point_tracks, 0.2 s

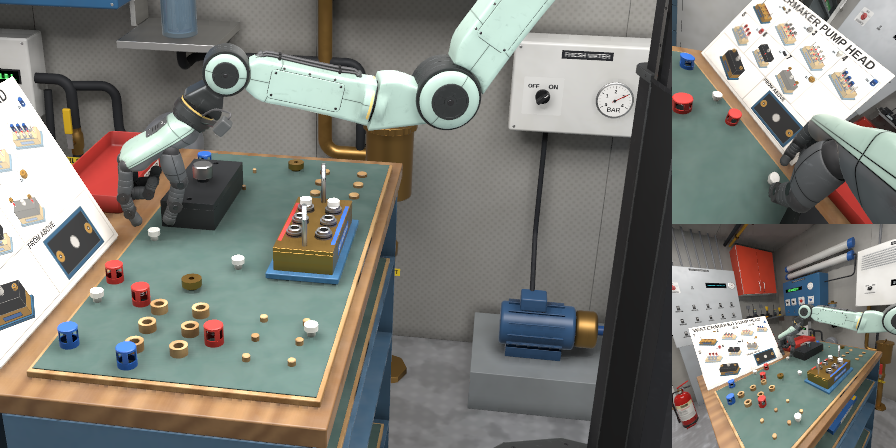R -292 -14 1577, -2 91 42, -99 4 -15, 17, tips 19 31 149, 20 81 150, 8 53 89, -13 48 80. Base. Camera 720, 1 -90 -43
0: (147.1, 142.9, 1.526)
1: (163.1, 213.4, 1.580)
2: (139.4, 214.4, 1.574)
3: (0.019, 0.031, 0.149)
4: (0.020, 0.081, 0.150)
5: (0.008, 0.053, 0.089)
6: (-0.013, 0.048, 0.080)
base: (0.000, 0.000, 0.000)

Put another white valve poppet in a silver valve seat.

0: (147.4, 149.5, 1.532)
1: (160.9, 219.6, 1.585)
2: (142.0, 220.4, 1.580)
3: (0.019, 0.037, 0.149)
4: (0.020, 0.075, 0.150)
5: (0.007, 0.052, 0.089)
6: (-0.013, 0.049, 0.079)
